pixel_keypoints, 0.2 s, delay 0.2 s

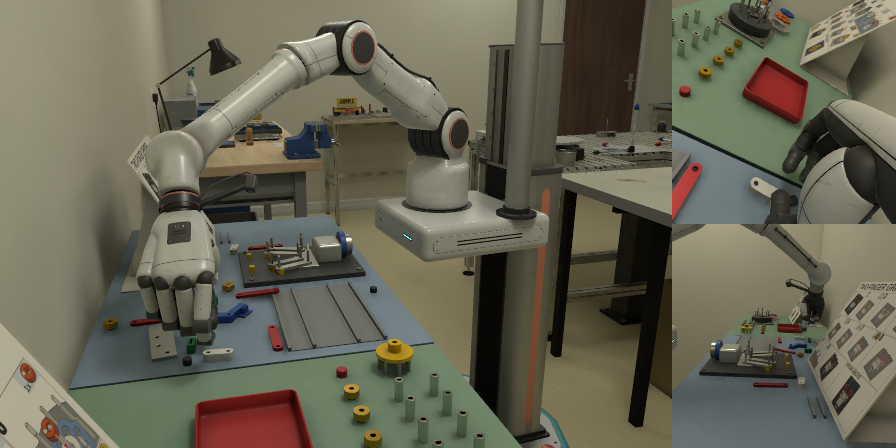R -193 171 882, 10 95 28, 12 27 -96, 11, tips 24 43 155, 25 90 157, 9 62 106, -14 57 94, -30 55 84. Base. Camera 1264, -2 -96 -28

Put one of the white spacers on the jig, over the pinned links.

R361568505375668507373684502t500500500i500500500m500500500r500501500l500500500 B500500500
